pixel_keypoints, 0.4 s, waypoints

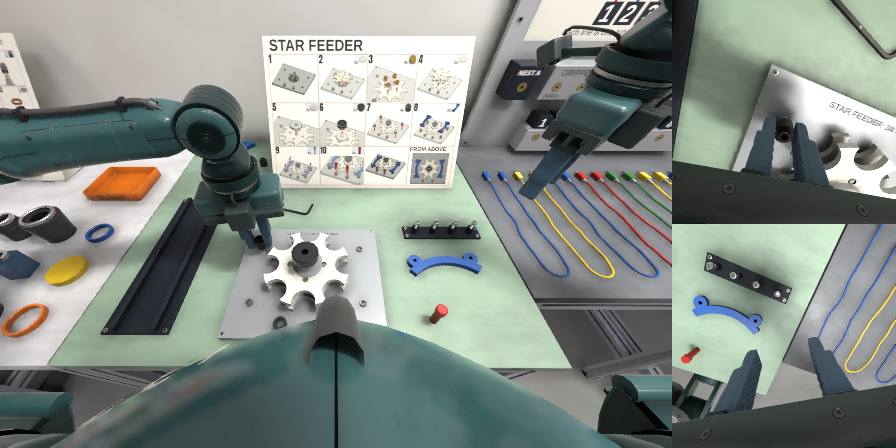R 289 -60 333, -1 65 76, 82 -43 38, 49. L -134 28 416, 1 66 75, 99 -13 10, 18. Base. Head 0 49. Camera 372, 0 -66 -75

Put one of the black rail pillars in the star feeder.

R781298502 L403449518432525513416528516 B500500500 E499500
